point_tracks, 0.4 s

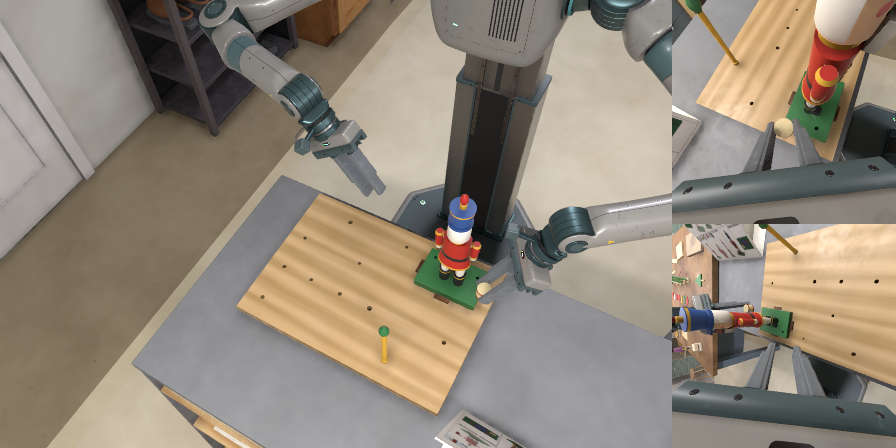R 81 -78 1298, 58 69 43, -63 5 78, 31. L 322 144 1284, -44 52 74, 1 -82 58, 30. Base. Camera 2101, -7 -57 -82
0: (340.1, 146.7, 1.246)
1: (380.0, 186.4, 1.278)
2: (364.1, 188.6, 1.318)
10: (521.0, 264.0, 1.196)
11: (482.4, 279.6, 1.299)
12: (485.5, 300.1, 1.270)
base: (0.000, 0.000, 0.000)

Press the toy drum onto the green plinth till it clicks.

0: (339.7, 147.0, 1.246)
1: (379.5, 186.6, 1.278)
2: (363.7, 188.8, 1.318)
10: (514.8, 242.5, 1.247)
11: (478.5, 260.8, 1.348)
12: (480.7, 276.3, 1.325)
